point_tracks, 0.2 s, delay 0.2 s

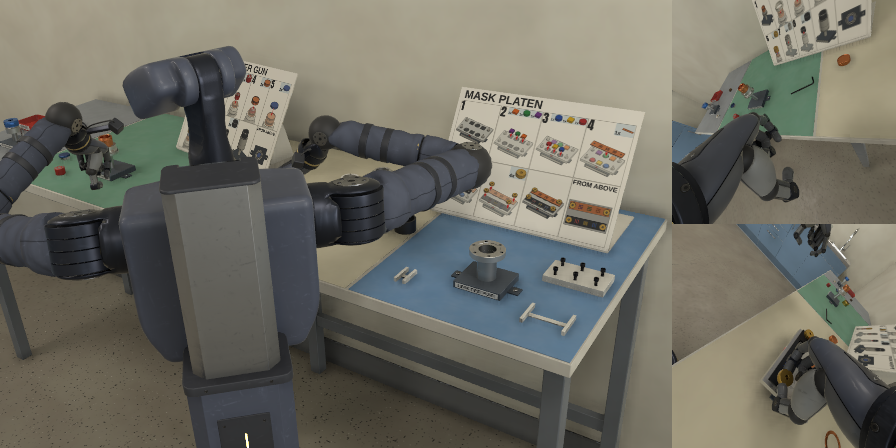R -113 -28 1673, 6 89 45, -92 -13 37, 10, tips 17 29 107, 18 63 108, 7 45 62, -10 43 56, -22 42 51. L -542 -93 1709, 5 89 45, 0 45 -89, 26, tips 16 -18 107, 16 -76 108, 6 -43 74, -10 -40 66, -21 -39 59. Base. Camera 785, -5 -89 -45
0: (280.8, 162.0, 1.619)
1: (291.5, 211.6, 1.667)
2: (279.7, 210.0, 1.679)
3: (0.017, 0.029, 0.107)
4: (0.018, 0.063, 0.108)
5: (0.007, 0.045, 0.062)
6: (-0.010, 0.043, 0.056)
7: (-0.022, 0.042, 0.051)
10: (92.2, 134.7, 1.655)
11: (99.8, 187.4, 1.689)
12: (105.5, 179.3, 1.730)
13: (0.016, -0.018, 0.107)
14: (0.016, -0.076, 0.108)
15: (0.006, -0.043, 0.074)
16: (-0.010, -0.040, 0.066)
17: (-0.021, -0.039, 0.059)
base: (0.000, 0.000, 0.000)

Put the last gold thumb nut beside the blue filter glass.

0: (280.9, 162.9, 1.619)
1: (288.9, 212.5, 1.669)
2: (282.1, 210.6, 1.679)
3: (0.017, 0.034, 0.104)
4: (0.019, 0.055, 0.105)
5: (0.007, 0.044, 0.063)
6: (-0.011, 0.043, 0.056)
10: (92.3, 134.7, 1.655)
11: (99.8, 187.4, 1.688)
12: (105.5, 179.3, 1.730)
13: (0.015, -0.018, 0.107)
14: (0.016, -0.075, 0.108)
15: (0.007, -0.043, 0.074)
17: (-0.021, -0.039, 0.060)
